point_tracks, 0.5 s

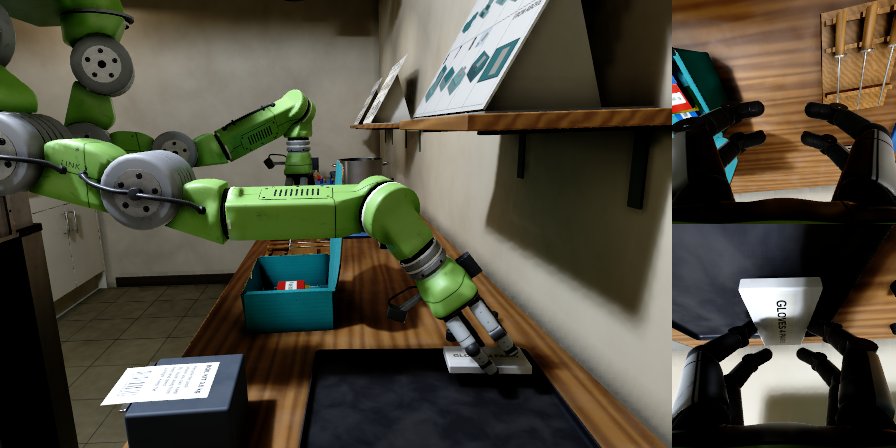R 223 173 628, 63 77 13, 7 -22 97, 53, tips 18 -36 147, 18 33 146, -18 23 145, -18 -23 145. L -89 -35 1147, 3 98 22, 15 -22 96, 39, tips 19 28 130, 18 -28 131, -18 -28 131, -18 27 131. Base. Camera 361, -3 -98 -21
0: (441.7, 281.8, 0.613)
1: (500.3, 358.8, 0.593)
2: (485.8, 333.5, 0.664)
3: (0.018, -0.036, 0.147)
4: (0.018, 0.033, 0.146)
5: (-0.018, 0.023, 0.145)
6: (-0.018, -0.023, 0.145)
10: (298.3, 162.5, 1.121)
11: (303.2, 207.2, 1.176)
12: (297.9, 211.5, 1.119)
13: (0.019, 0.028, 0.130)
14: (0.018, -0.028, 0.131)
15: (-0.018, -0.028, 0.131)
16: (-0.018, 0.027, 0.131)
base: (0.000, 0.000, 0.000)

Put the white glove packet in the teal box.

0: (352.7, 246.1, 0.613)
1: (408.3, 318.9, 0.601)
2: (403.7, 302.2, 0.657)
3: (0.018, -0.024, 0.144)
4: (0.018, 0.015, 0.142)
5: (-0.018, 0.015, 0.143)
6: (-0.018, -0.015, 0.143)
10: (297.9, 162.3, 1.122)
11: (302.8, 207.0, 1.176)
12: (297.5, 211.3, 1.118)
16: (-0.018, 0.028, 0.131)
